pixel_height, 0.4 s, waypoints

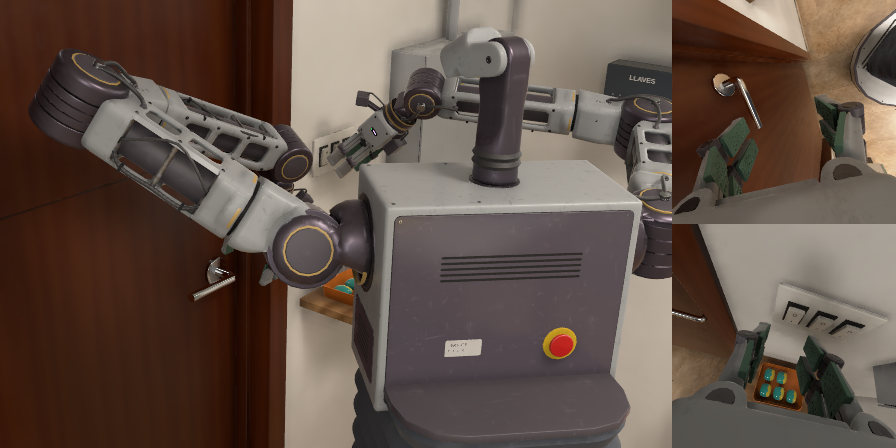R 45 577 1835, -58 71 41, 58 0 82, 47. L -123 683 1566, -24 94 26, 74 35 -58, 84. Camera 923, 1 36 93, 100 -4 0

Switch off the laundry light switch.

R344158346500500500458 L252259240500500501500
